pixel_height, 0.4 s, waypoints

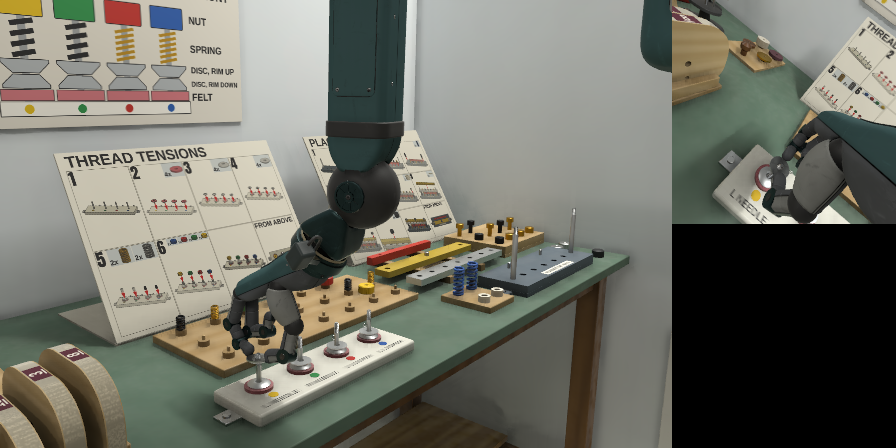R -89 294 646, -9 99 -12, -80 0 61, 11, tips 18 28 106, 18 63 108, 7 44 67. Camera 341, 0 20 98, 100 0 0

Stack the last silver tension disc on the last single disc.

R259368037500500500497t500501499i501496498m500500500
